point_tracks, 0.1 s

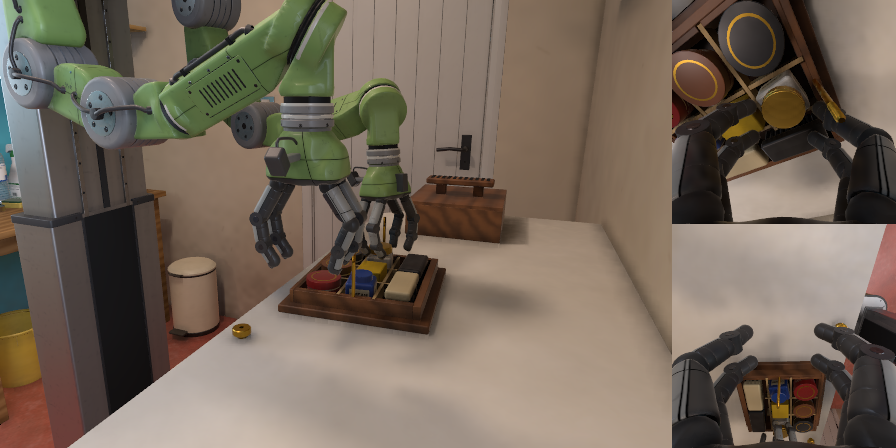R -32 37 567, 0 97 26, -95 -8 30, 61, tips 19 -38 146, 18 38 147, -18 37 147, -18 -38 146. L 95 41 865, 6 98 19, 75 -17 64, 55, tips 18 36 147, 18 -36 146, -18 -34 146, -18 35 147. Base. Camera 333, 0 -97 -26
0: (307.0, 154.2, 0.536)
1: (340.2, 257.3, 0.555)
2: (278.0, 250.5, 0.579)
3: (0.019, -0.038, 0.146)
4: (0.018, 0.038, 0.147)
5: (-0.018, 0.037, 0.147)
6: (-0.018, -0.038, 0.146)
10: (383.6, 180.1, 0.842)
11: (399.8, 241.0, 0.889)
12: (372.2, 249.2, 0.841)
13: (0.018, 0.036, 0.147)
14: (0.018, -0.036, 0.146)
15: (-0.018, -0.034, 0.146)
16: (-0.018, 0.035, 0.147)
base: (0.000, 0.000, 0.000)

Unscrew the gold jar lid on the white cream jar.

0: (307.0, 154.2, 0.536)
1: (339.9, 257.3, 0.555)
2: (278.2, 250.5, 0.579)
3: (0.018, -0.039, 0.146)
5: (-0.018, 0.037, 0.146)
6: (-0.018, -0.037, 0.146)
10: (383.1, 180.0, 0.842)
11: (400.5, 241.5, 0.885)
12: (370.3, 248.8, 0.843)
13: (0.018, 0.036, 0.146)
14: (0.018, -0.035, 0.146)
15: (-0.018, -0.035, 0.146)
